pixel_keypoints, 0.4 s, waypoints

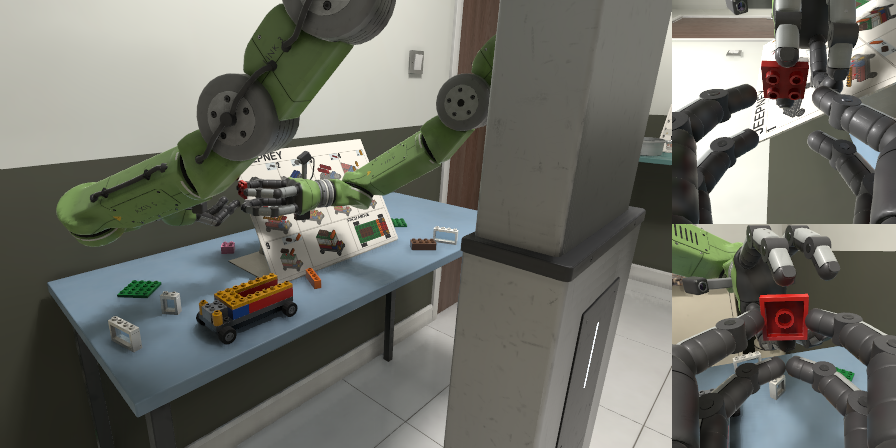R -174 -49 841, -88 10 -47, -48 -28 83, 27, tips 19 -20 146, 18 22 146, -18 9 142, -18 -7 142. L -211 -68 833, 59 -21 78, -4 96 29, 37, tips 18 27 146, 18 -27 146, -18 -27 146, -18 27 146. Base. Camera 413, 0 -95 -31

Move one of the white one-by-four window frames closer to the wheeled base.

R466455499414465507408460492t500509497i500486496m500500500r500500500 L340460504394465503394427506t500500500i500500500m500499500r500500500 B500500500
